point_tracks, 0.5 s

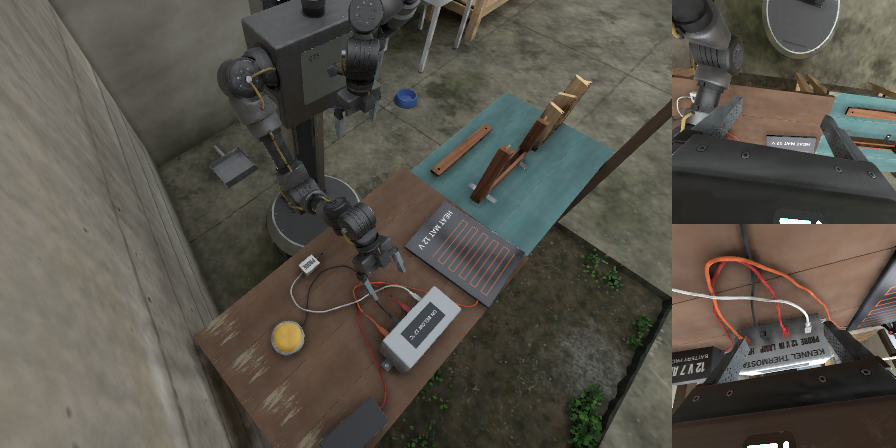R 141 158 930, 43 79 43, 72 -59 37, 105. L 57 -280 958, -1 52 85, 79 -52 33, 110. Base. Camera 964, 1 -52 -85
0: (369.6, 247.4, 0.878)
1: (371.2, 295.9, 0.907)
2: (401.1, 266.2, 0.953)
10: (358.3, 87.3, 0.855)
11: (372.5, 114.3, 0.979)
12: (337.2, 134.0, 0.936)
base: (0.000, 0.000, 0.000)

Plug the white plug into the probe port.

0: (357.3, 245.1, 0.877)
1: (358.3, 294.4, 0.905)
2: (390.3, 263.5, 0.953)
10: (358.4, 87.3, 0.855)
11: (372.6, 114.3, 0.979)
12: (337.3, 134.0, 0.936)
base: (0.000, 0.000, 0.001)
